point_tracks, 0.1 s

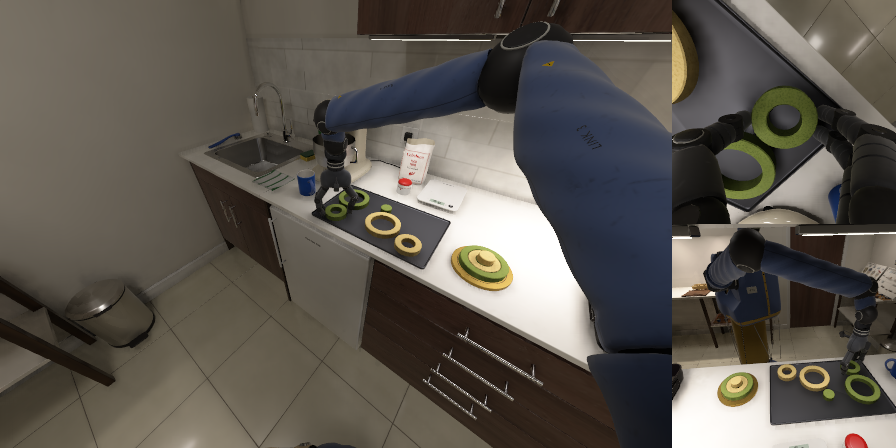R 1 -60 890, 1 77 64, -100 -2 3, 83, tips 0 -54 177, 15 52 178, -15 51 178. Camera 556, 0 -77 -64
0: (334.8, 181.2, 0.813)
1: (348.1, 208.2, 0.889)
2: (322.2, 207.8, 0.892)
3: (0.000, -0.054, 0.177)
4: (0.015, 0.052, 0.178)
5: (-0.015, 0.051, 0.178)

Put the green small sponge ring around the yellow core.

0: (334.8, 181.6, 0.815)
1: (346.0, 208.5, 0.890)
2: (324.3, 208.1, 0.893)
3: (0.000, -0.046, 0.176)
4: (0.015, 0.047, 0.178)
5: (-0.015, 0.047, 0.178)
